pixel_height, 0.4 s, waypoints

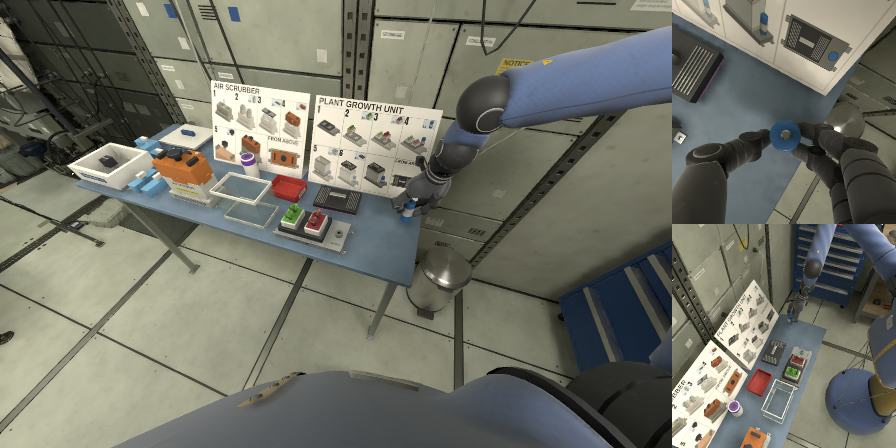R 229 512 487, -7 96 28, 99 2 15, 26, tips 0 -26 177, 15 24 178, -15 19 178. Camera 576, 0 77 64, 100 0 0

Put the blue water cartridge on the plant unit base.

R399204068446513495485t500504499i500497499m500498500
